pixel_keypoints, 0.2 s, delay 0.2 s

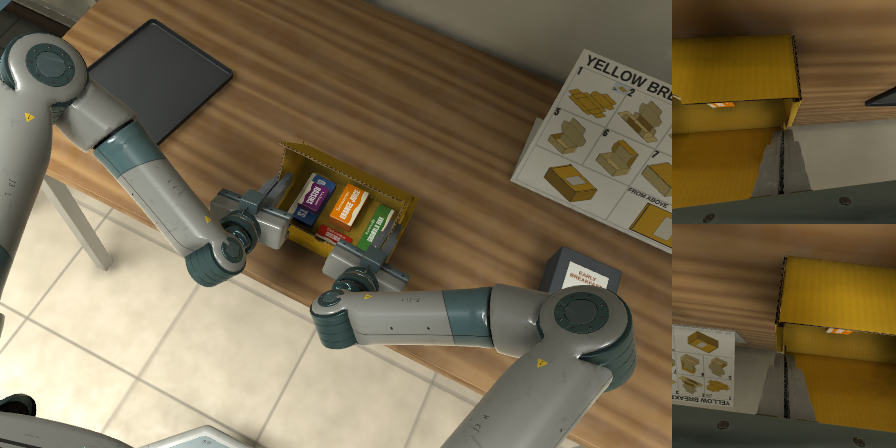R 101 12 1085, 38 -49 78, -87 -48 12, 2. L -96 -82 1109, 32 -52 79, -93 -35 15, 2. Base. Camera 1861, 9 -44 -89

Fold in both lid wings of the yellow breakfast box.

R531568504557514502550507501 L419486505443432503450437503 B500500500
